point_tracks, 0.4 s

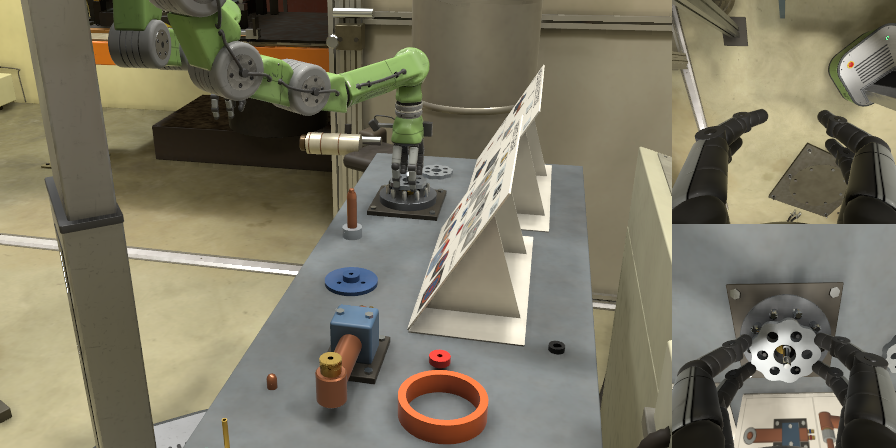R 165 -106 1759, 3 91 42, 25 -41 88, 68, tips 19 -43 147, 18 41 146, -18 41 146, -18 -42 147. L -293 -321 2140, 2 91 41, -26 40 -88, 55, tips 19 45 147, 18 -26 146, -18 -59 147, -18 59 146. Base. Camera 699, -2 -91 -41
0: (407.6, 126.5, 1.709)
1: (403.8, 183.8, 1.721)
2: (410.2, 170.0, 1.798)
3: (0.019, -0.043, 0.147)
4: (0.018, 0.041, 0.146)
5: (-0.018, 0.041, 0.146)
6: (-0.018, -0.042, 0.147)
10: (226.7, 65.1, 2.090)
11: (225.0, 111.6, 2.107)
12: (235.2, 104.4, 2.173)
13: (0.019, 0.045, 0.147)
14: (0.018, -0.026, 0.146)
15: (-0.018, -0.059, 0.147)
16: (-0.018, 0.059, 0.146)
base: (0.000, 0.000, 0.000)

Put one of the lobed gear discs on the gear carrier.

0: (407.4, 127.5, 1.711)
1: (404.2, 183.5, 1.729)
2: (409.6, 171.9, 1.793)
3: (0.018, -0.030, 0.145)
4: (0.020, 0.020, 0.142)
5: (-0.016, 0.020, 0.143)
6: (-0.016, -0.019, 0.143)
10: (226.6, 65.1, 2.090)
11: (224.9, 111.6, 2.107)
12: (235.2, 104.4, 2.173)
14: (0.018, -0.025, 0.146)
16: (-0.018, 0.059, 0.147)
